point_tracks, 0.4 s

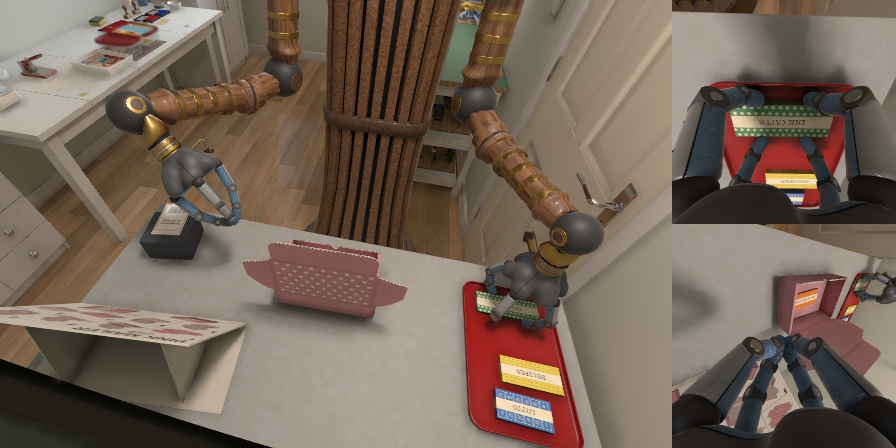R -245 -18 751, 55 71 43, 45 18 -88, 0, tips 0 -9 180, 8 1 179, -2 9 180, -10 -1 179. L 438 205 810, -3 66 75, 83 -40 39, 81, tips 0 50 179, 52 1 178, -1 -50 178, -52 -1 179. Base. Camera 751, 3 -66 -75
0: (191.8, 175.7, 0.699)
1: (229.4, 214.8, 0.760)
2: (230.8, 216.2, 0.742)
3: (0.000, -0.009, 0.180)
4: (0.008, 0.001, 0.179)
5: (-0.002, 0.009, 0.180)
6: (-0.010, -0.001, 0.179)
10: (532.2, 279.1, 0.720)
11: (521.0, 294.6, 0.829)
12: (496.1, 314.7, 0.790)
13: (0.000, 0.050, 0.179)
14: (0.052, 0.001, 0.178)
15: (-0.001, -0.050, 0.178)
16: (-0.052, -0.001, 0.179)
base: (0.000, 0.000, 0.000)

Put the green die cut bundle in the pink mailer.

0: (191.9, 175.7, 0.699)
1: (229.5, 214.9, 0.760)
2: (230.9, 216.3, 0.742)
3: (0.000, 0.024, 0.156)
4: (-0.035, 0.000, 0.144)
5: (0.000, -0.035, 0.144)
6: (0.030, 0.000, 0.145)
10: (537.4, 270.2, 0.697)
11: (522.8, 289.5, 0.803)
12: (502.3, 305.9, 0.770)
13: (0.000, 0.044, 0.177)
14: (0.046, -0.001, 0.177)
15: (0.000, -0.044, 0.177)
16: (-0.042, 0.003, 0.177)
